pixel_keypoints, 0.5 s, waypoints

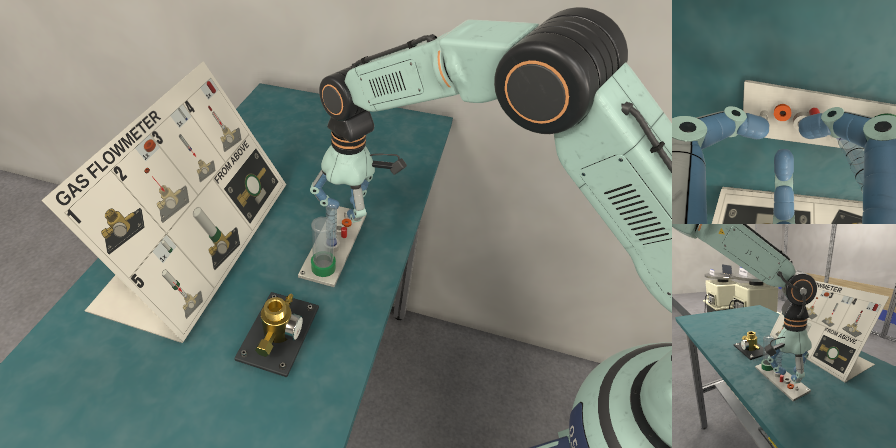R 21 -29 973, 0 72 70, -64 54 -56, 29, tips 0 -23 133, 20 11 132, -19 11 133. Camera 704, 0 -72 -69

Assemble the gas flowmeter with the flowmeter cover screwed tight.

R511428534518489530502508532t500500500i500500500m500500499
